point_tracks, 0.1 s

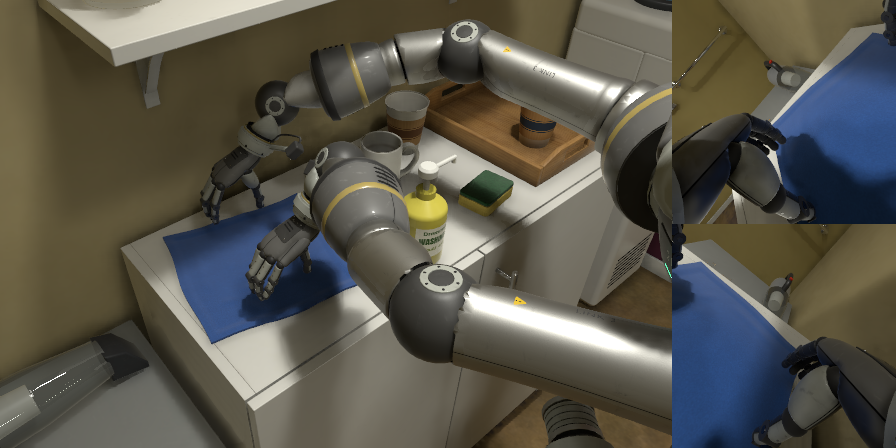R -172 -25 1041, 1 77 64, -88 31 -35, 70, tips 13 -2 105, 18 81 106, 3 81 105, -10 82 102, -24 82 89. L -82 80 912, 1 77 64, 88 -31 36, 70, tips 13 2 105, 18 -80 105, 3 -81 105, -10 -82 102, -24 -81 89. Camera 696, -1 -77 -64
0: (227.5, 150.7, 0.964)
1: (260.3, 201.2, 1.057)
2: (211.6, 216.8, 1.025)
3: (0.013, -0.002, 0.105)
4: (0.018, 0.081, 0.106)
5: (0.003, 0.081, 0.105)
6: (-0.010, 0.082, 0.102)
7: (-0.024, 0.082, 0.089)
10: (275.6, 214.5, 0.835)
11: (307.7, 265.5, 0.928)
12: (254.0, 285.4, 0.896)
13: (0.013, 0.002, 0.105)
14: (0.018, -0.080, 0.105)
15: (0.003, -0.081, 0.105)
16: (-0.010, -0.082, 0.102)
17: (-0.024, -0.081, 0.089)

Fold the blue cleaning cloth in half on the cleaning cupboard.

0: (227.5, 153.5, 0.969)
1: (260.1, 203.5, 1.061)
2: (211.7, 219.1, 1.029)
4: (0.018, 0.080, 0.105)
6: (-0.010, 0.081, 0.102)
10: (275.2, 218.8, 0.839)
11: (307.3, 269.1, 0.932)
12: (253.6, 289.1, 0.900)
14: (0.018, -0.081, 0.105)
15: (0.003, -0.082, 0.105)
17: (-0.024, -0.082, 0.089)
